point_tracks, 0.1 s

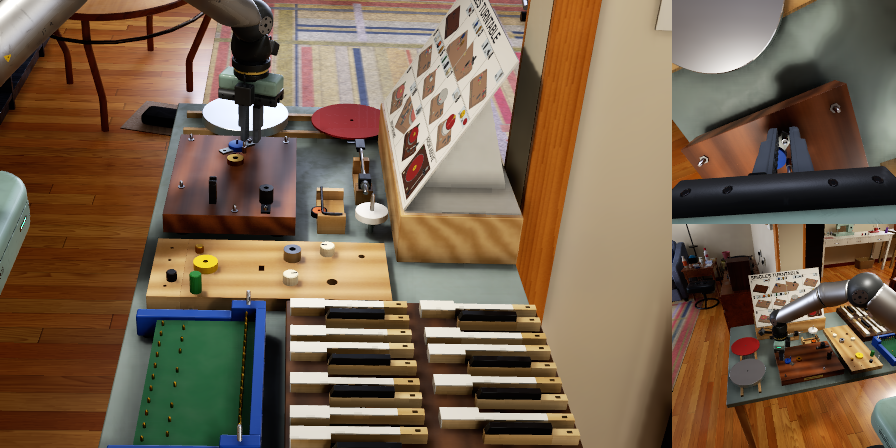R -160 -168 1918, -5 86 51, 96 18 -22, 13. Base. Camera 1673, 5 -86 -51
0: (250.2, 73.6, 1.857)
1: (241.6, 132.0, 1.922)
2: (258.0, 134.8, 1.915)
base: (0.000, 0.000, 0.000)

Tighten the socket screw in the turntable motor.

0: (249.0, 73.4, 1.858)
1: (240.0, 132.8, 1.918)
2: (257.4, 133.5, 1.920)
